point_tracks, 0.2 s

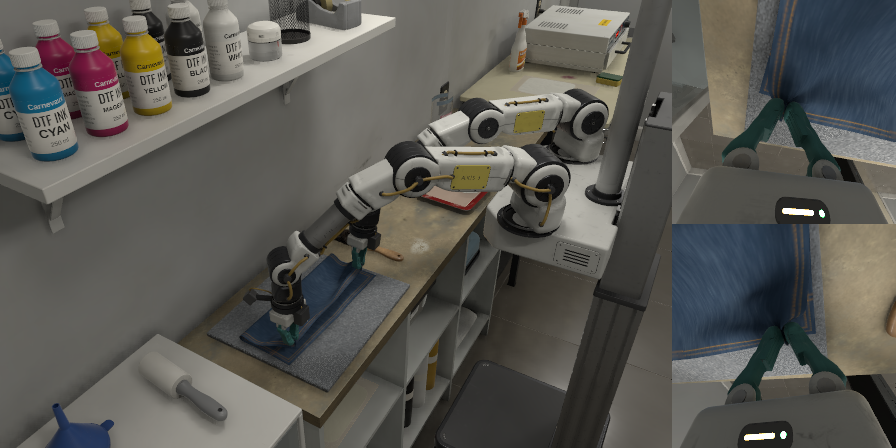R 58 98 1475, -9 85 52, 51 -41 76, 2. L -99 246 1257, 3 84 55, 52 -48 71, 2. Camera 961, -3 -83 -55
0: (362.9, 221.2, 1.413)
1: (355.4, 263.0, 1.467)
2: (359.6, 259.1, 1.484)
10: (285.7, 293.4, 1.192)
11: (292.5, 332.5, 1.265)
12: (286.9, 338.6, 1.250)

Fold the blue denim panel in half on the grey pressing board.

0: (365.4, 226.5, 1.412)
1: (358.0, 267.5, 1.469)
2: (362.8, 262.9, 1.487)
10: (285.7, 297.3, 1.198)
11: (292.5, 336.1, 1.271)
12: (287.0, 341.9, 1.257)
